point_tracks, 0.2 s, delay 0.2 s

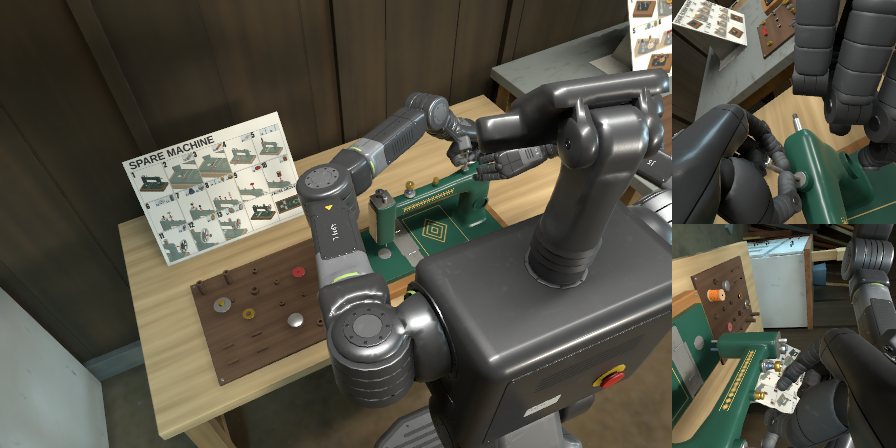R 321 -110 1073, -48 11 87, -79 37 -48, 10, tips 15 29 124, 15 64 125, 6 43 75, -10 40 66, -22 39 59. L 306 -146 1153, 14 61 78, -86 46 -21, 0, tips 19 -37 107, 19 -52 108, 7 -45 63, -10 -43 56, -22 -42 51. Base. Camera 1036, -8 -66 -75
0: (527.1, 160.6, 0.969)
1: (486.4, 170.3, 1.080)
2: (477.5, 174.7, 1.066)
3: (0.015, 0.029, 0.124)
4: (0.015, 0.064, 0.125)
5: (0.006, 0.043, 0.075)
6: (-0.010, 0.040, 0.066)
7: (-0.022, 0.039, 0.059)
10: (468.8, 121.1, 1.060)
11: (461.8, 162.6, 1.151)
12: (468.7, 158.8, 1.155)
13: (0.019, -0.037, 0.107)
14: (0.019, -0.052, 0.108)
15: (0.007, -0.045, 0.063)
16: (-0.010, -0.043, 0.056)
17: (-0.022, -0.042, 0.051)
base: (0.000, 0.000, 0.000)

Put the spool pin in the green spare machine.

0: (527.1, 160.6, 0.969)
1: (486.4, 170.3, 1.081)
2: (477.5, 174.7, 1.066)
3: (0.015, 0.030, 0.124)
4: (0.015, 0.065, 0.126)
6: (-0.010, 0.040, 0.065)
10: (468.7, 120.9, 1.060)
11: (460.3, 163.2, 1.150)
12: (470.1, 157.9, 1.156)
13: (0.019, -0.028, 0.107)
14: (0.019, -0.064, 0.108)
15: (0.007, -0.044, 0.067)
16: (-0.010, -0.043, 0.058)
17: (-0.022, -0.041, 0.052)
